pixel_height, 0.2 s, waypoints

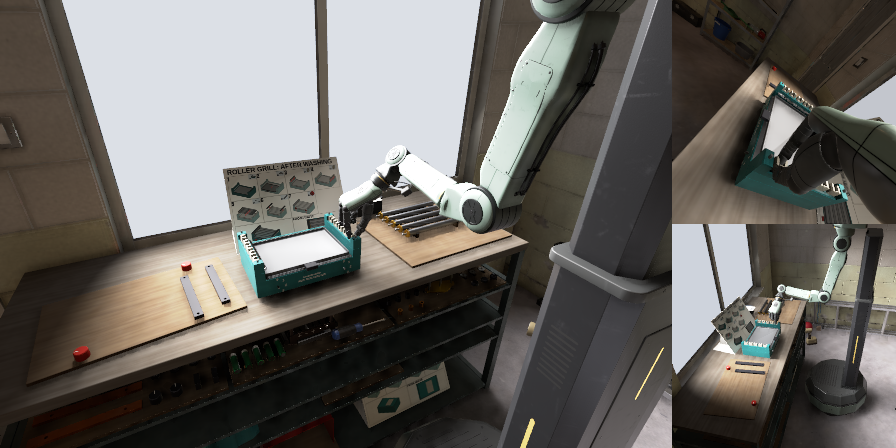R 44 510 964, -12 99 2, -96 -12 -24, 0, tips 18 40 148, 22 63 150, 8 53 81, -13 50 72. Base. Camera 633, 0 44 90, 100 1 0

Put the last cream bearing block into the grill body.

R351232124t501504499i500497499m500500500r500500500 B500500501
